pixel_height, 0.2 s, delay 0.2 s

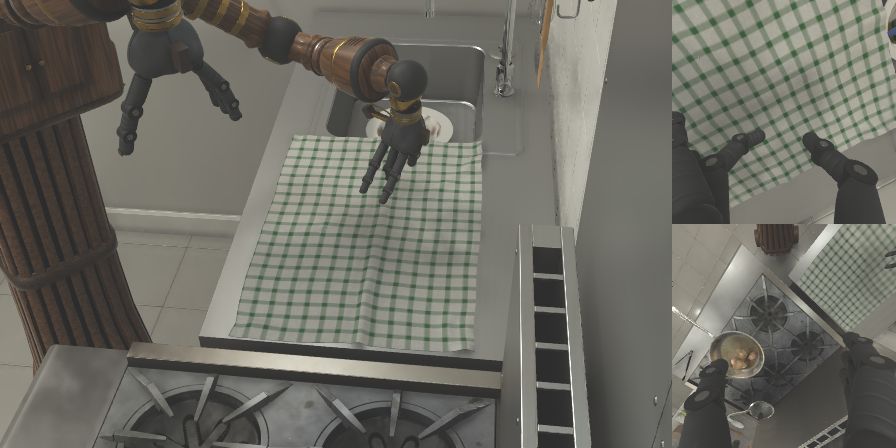R -236 642 985, 0 100 0, 80 0 60, 126, tips 0 -75 145, 23 74 147, 0 74 147, -23 74 147. L 90 1092 1473, -2 99 17, 63 -12 77, 42, tips 0 31 145, 23 -103 129, 0 -29 147, -23 -100 132. Camera 1225, -3 64 77, 100 4 0

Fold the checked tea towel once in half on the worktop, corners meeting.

R176122583 L399150129510515504501t500501500i500500500m500500500r500497497
